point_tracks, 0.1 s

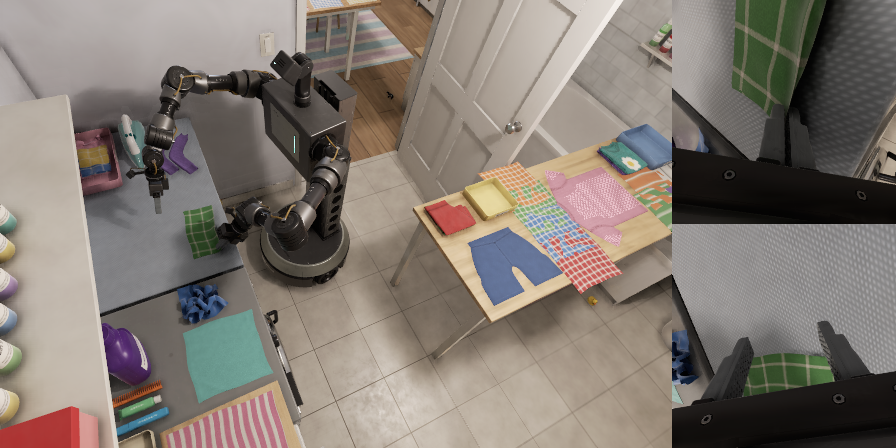R -704 -72 1506, -14 85 51, -38 -52 76, 64. L -475 91 1554, -68 59 43, 63 17 76, 2. Base. Camera 2238, 9 -56 -83
0: (154.2, 177.3, 1.445)
1: (157.5, 210.2, 1.474)
2: (157.0, 199.8, 1.538)
10: (235.6, 228.1, 1.503)
11: (221.1, 245.6, 1.563)
12: (216.5, 244.9, 1.546)
base: (0.000, 0.000, 0.000)

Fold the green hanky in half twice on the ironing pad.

0: (154.2, 177.3, 1.445)
1: (157.6, 210.2, 1.473)
2: (157.0, 199.8, 1.538)
10: (235.1, 228.5, 1.502)
11: (220.6, 246.0, 1.562)
12: (215.8, 245.2, 1.545)
base: (-0.001, 0.000, 0.000)
